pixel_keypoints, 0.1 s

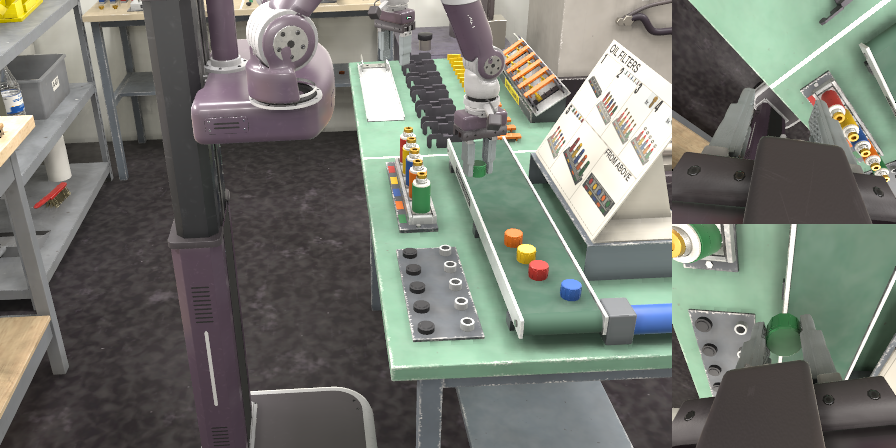R 290 -115 1598, 3 88 47, 96 -17 24, 33. L 149 -421 1973, 4 88 48, 67 33 -66, 57. Base. Camera 1683, -4 -88 -47

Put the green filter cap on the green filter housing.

R626322508620406508626403507 L557179500 B500500500
